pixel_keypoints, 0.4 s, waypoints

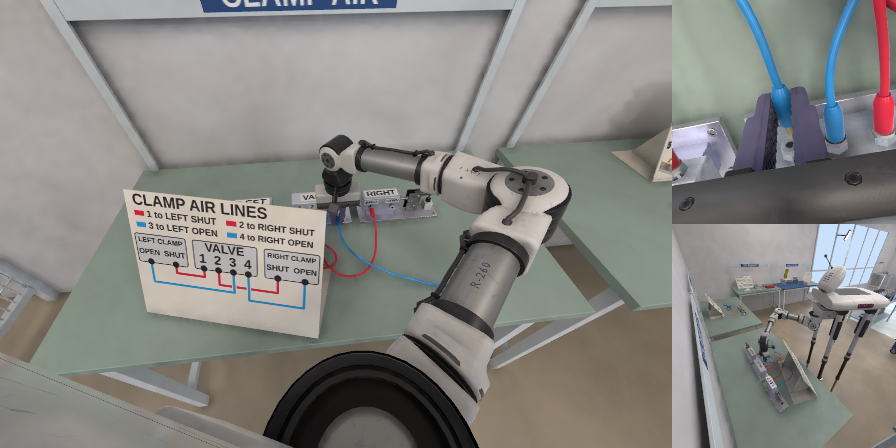R 4 -12 757, 0 65 76, -99 9 -7, 12. Base. Head 16 49. Camera 623, 0 -66 -76

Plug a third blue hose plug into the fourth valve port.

R502442510505488508498489510 B500500500
